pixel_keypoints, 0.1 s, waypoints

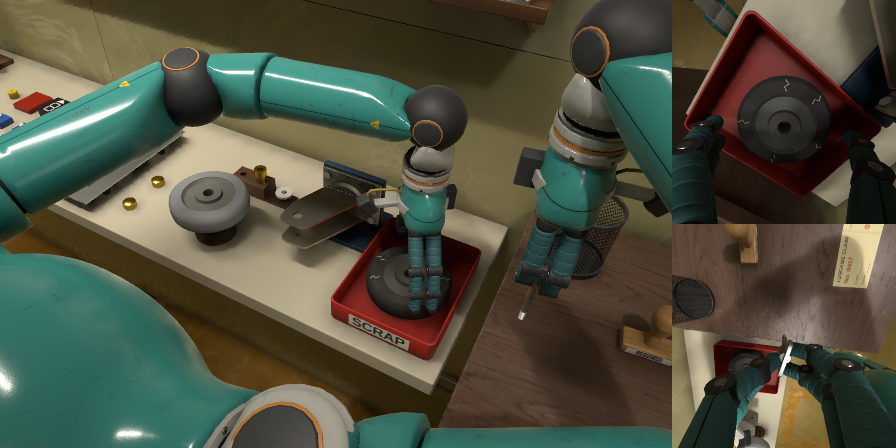R 199 44 534, -1 72 70, -32 66 -68, 2, tips 0 -11 145, 12 12 146, -12 4 145. L 108 53 761, -1 73 68, -10 -68 73, 126, tips 0 76 145, 12 -74 147, -12 -74 147. Base. Camera 624, 1 -73 -69

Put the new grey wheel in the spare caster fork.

R735423502697554498697573504t500515493i500487494m500490495 L565418461547470467566583462t500501500i500501500m500501500 B501501500
